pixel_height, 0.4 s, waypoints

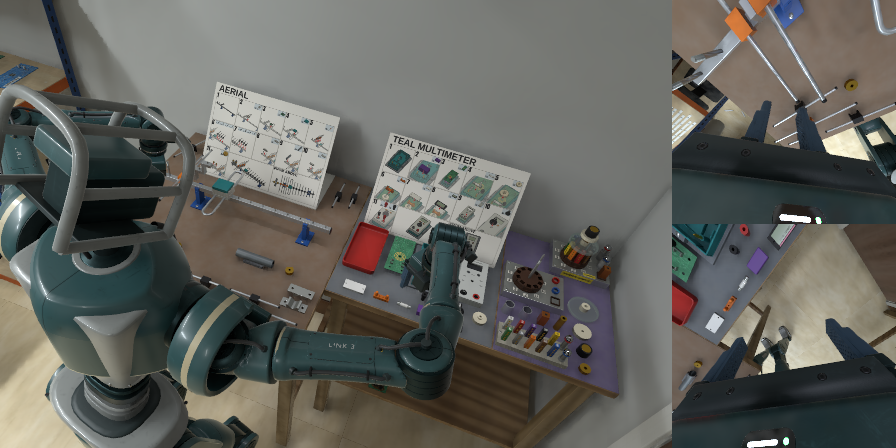R 298 874 640, 0 100 0, 59 0 -81, 110. L -412 927 1020, -10 99 -4, 36 0 -93, 36. Base. Camera 1056, 8 71 70, 99 -11 0

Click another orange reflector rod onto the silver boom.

L136210089495449507501
